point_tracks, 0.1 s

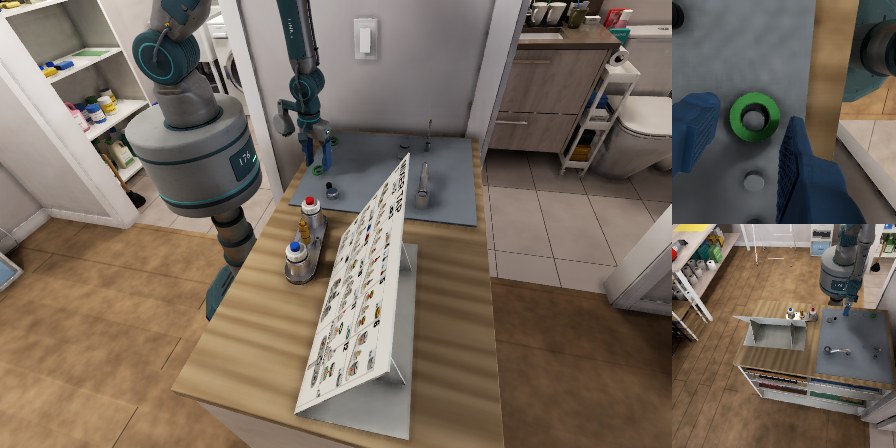R -79 -200 1029, -1 68 74, -88 -36 31, 47. Base. Camera 615, -8 -71 -70
0: (308.7, 126.9, 0.940)
1: (319.5, 163.7, 1.018)
2: (301.5, 157.4, 1.039)
base: (0.000, 0.000, 0.000)

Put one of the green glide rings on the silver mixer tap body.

0: (308.7, 128.6, 0.943)
1: (319.5, 165.2, 1.021)
2: (301.6, 158.9, 1.042)
